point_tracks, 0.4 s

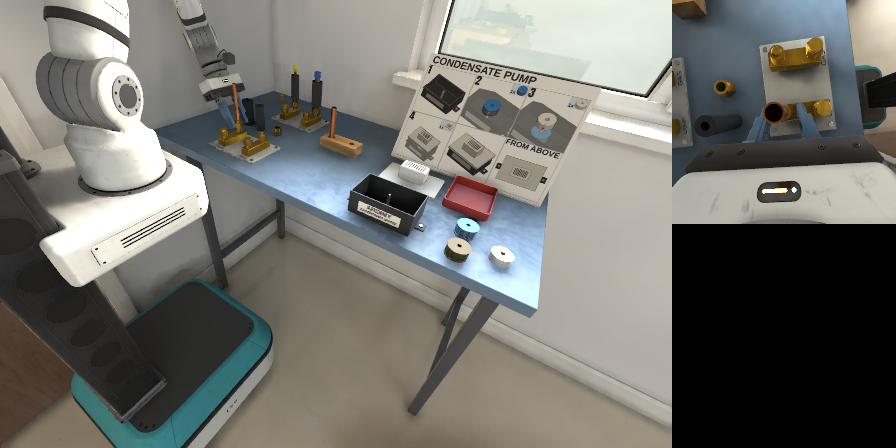R -287 -300 882, 32 87 37, -56 49 -66, 36. Camera 1222, 9 -76 -64
0: (217.6, 77.4, 0.837)
1: (244.2, 117.9, 0.901)
2: (229.2, 123.1, 0.863)

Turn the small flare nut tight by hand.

0: (212.7, 79.0, 0.825)
1: (241.7, 117.3, 0.904)
2: (231.7, 124.0, 0.862)
